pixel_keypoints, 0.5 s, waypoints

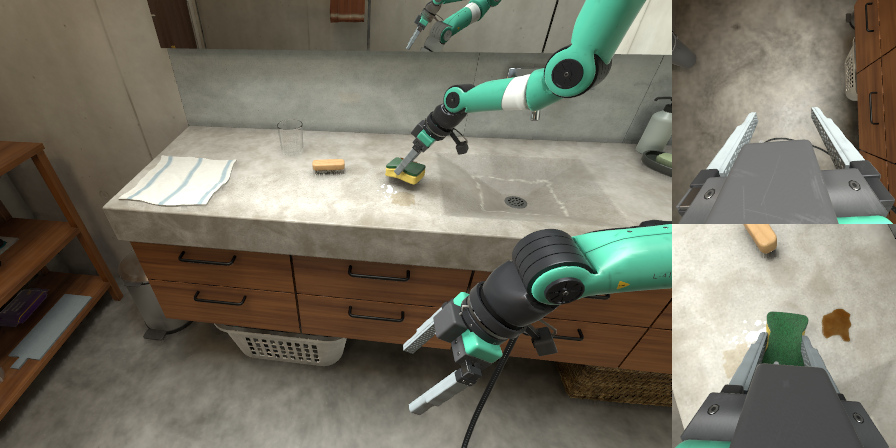R 187 -161 1050, -40 51 76, 57 -51 64, 48. L 112 210 534, -46 68 57, 5 -62 78, 80. Base. Camera 1482, -2 -79 -62

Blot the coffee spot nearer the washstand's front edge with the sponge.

R585348574559391588574382569 L634655500574676500582775500 B500500500
